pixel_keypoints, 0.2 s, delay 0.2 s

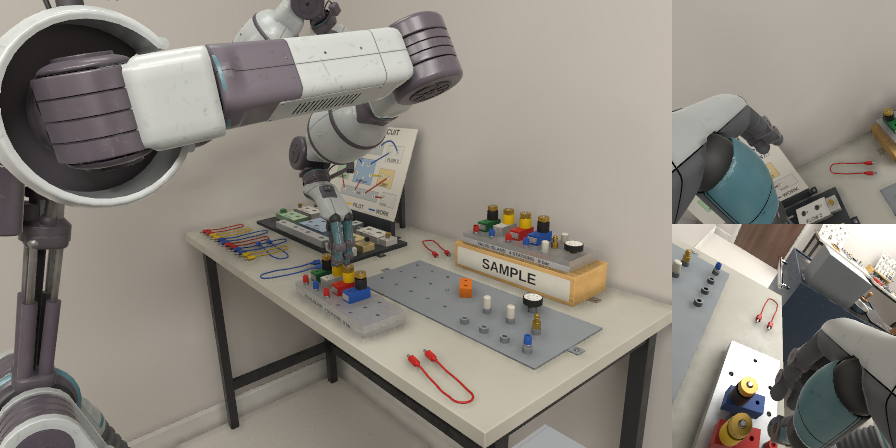R 4 71 1138, 5 98 21, 29 19 -94, 17, tips 21 40 153, 34 76 155, 9 77 155. L 53 -347 1307, 7 96 29, -78 23 -57, 119, tips 22 14 152, 30 -130 154, 6 -130 154. Camera 1372, -7 -96 -29

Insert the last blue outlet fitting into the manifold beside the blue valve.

R542474441539553446548561438t500499501i500500500m500500500 L516226500498302500539296500
